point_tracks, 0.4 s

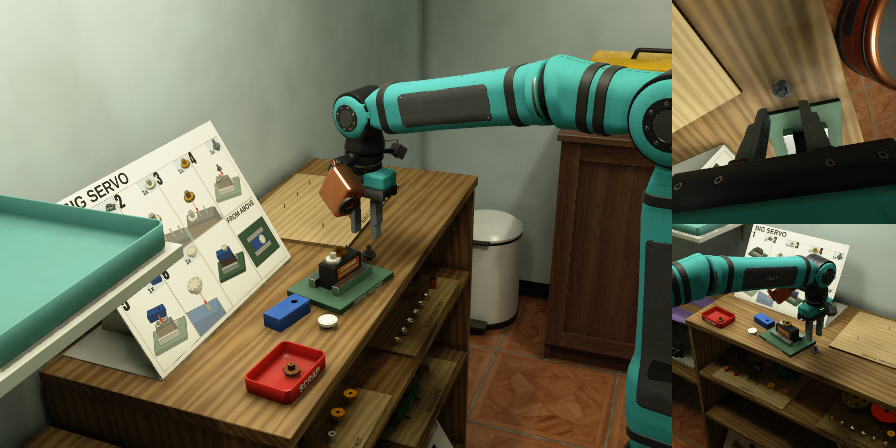R 56 8 1450, 4 91 41, 79 23 -57, 34. Camera 688, -4 -91 -42
0: (363.4, 166.9, 1.400)
1: (353.3, 224.1, 1.465)
2: (376.8, 230.7, 1.434)

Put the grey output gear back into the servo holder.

0: (365.4, 171.5, 1.411)
1: (355.5, 227.9, 1.477)
2: (378.9, 234.5, 1.446)
